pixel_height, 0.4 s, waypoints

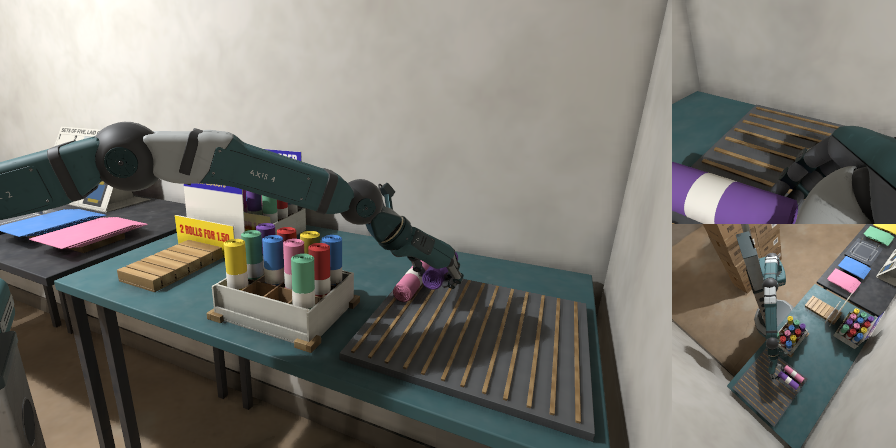R 192 361 754, 22 81 54, 89 6 -46, 33, tips 15 22 124, 21 70 125, 4 71 125. Base. Camera 432, 0 32 95, 100 0 0

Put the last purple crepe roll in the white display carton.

R402211204464465485485t501518496i499488497m500493498
